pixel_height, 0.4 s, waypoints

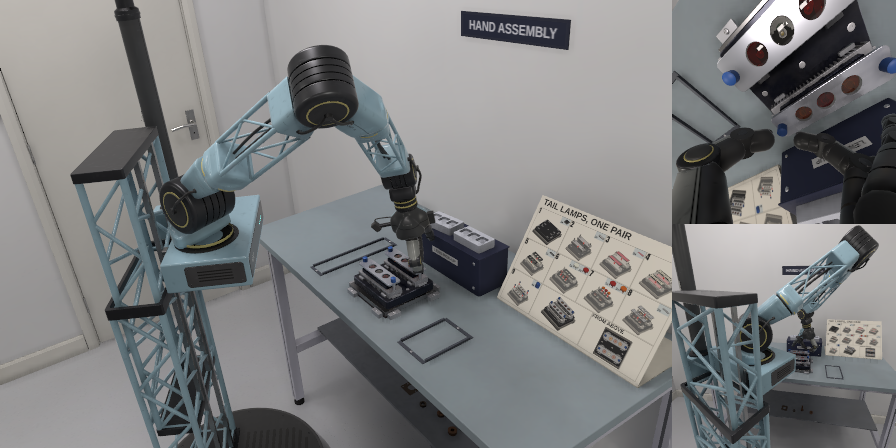R 146 831 1335, 16 99 -3, 17 0 99, 22, tips 0 -24 158, 30 123 158, 0 22 160, -30 124 158. Base. Camera 936, -5 46 89, 99 10 0

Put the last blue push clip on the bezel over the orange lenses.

R415250155500500500525t500487502i500500500m500512500r500501499 B500500500
